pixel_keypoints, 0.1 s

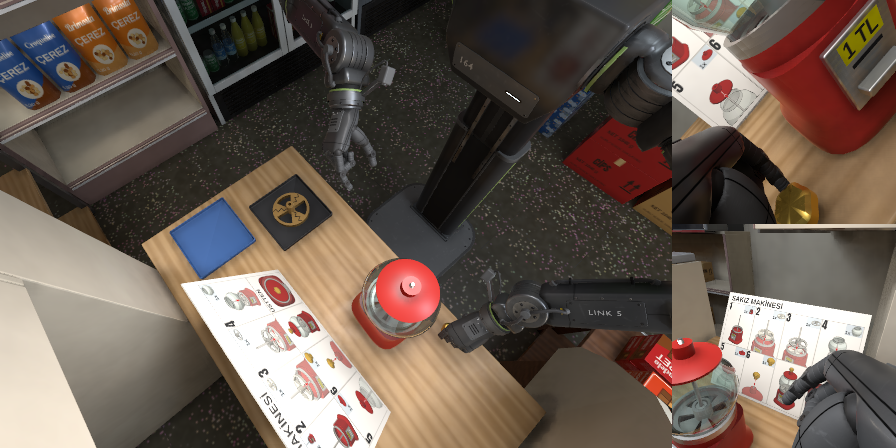R 45 -96 592, 48 70 53, -67 68 -30, 37, tips 12 5 104, 12 74 106, 6 36 62, -9 34 55, -18 32 50. L 264 247 731, 1 40 92, 89 -42 17, 18, tips 13 -17 104, 12 -60 105, 5 -36 57, -8 -34 51, -17 -33 46. Base. Camera 1667, -1 -40 -92

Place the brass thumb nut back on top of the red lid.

R492338500532409499514435502t500500500i500500500m500500500r500500500l500500499 L637646458620652463612660466t501491499i501509498m500500498r500500499l500500499 B500500500
